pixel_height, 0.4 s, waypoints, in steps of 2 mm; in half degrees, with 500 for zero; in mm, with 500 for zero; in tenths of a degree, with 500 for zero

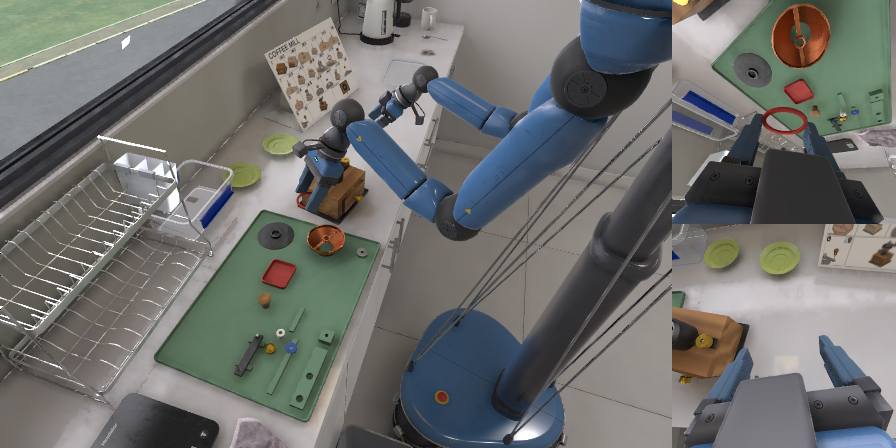R 120 735 1171, -64 75 13, 20 0 98, 94. L -65 681 756, -42 89 -18, 40 0 -92, 58. Base. Camera 1737, 1 71 70, 100 -1 0

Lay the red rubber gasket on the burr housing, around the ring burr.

R370123501 L318150546500515500490
